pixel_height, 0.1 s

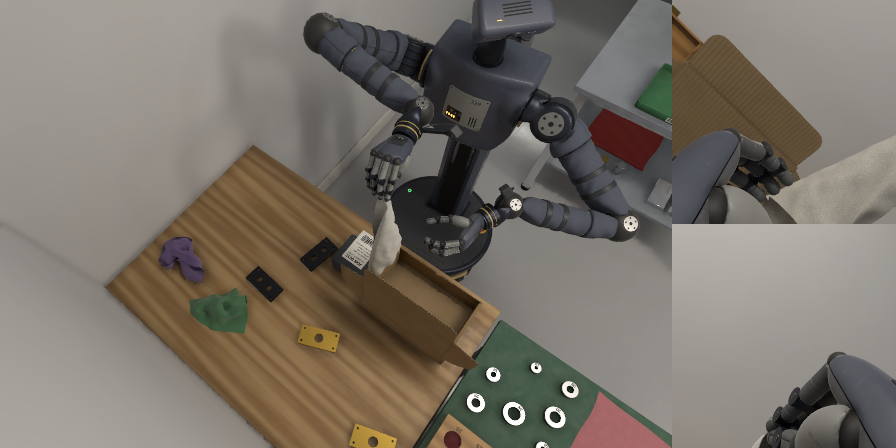R 69 862 497, -29 60 -75, -38 -79 -48, 0, tips 14 42 125, 20 50 125, 4 47 126, -13 47 121, -27 49 110. L 193 1054 496, -98 9 17, 17 0 98, 40, tips 15 -19 124, 21 -74 126, 4 -74 125, -12 -74 122, -28 -77 109. Base. Camera 1386, -4 89 44, 100 5 0

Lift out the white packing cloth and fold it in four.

R386194524495504488501t503518493i499488496m501495497r500500500l500500500 L430230332t500500500m500500500l500500500
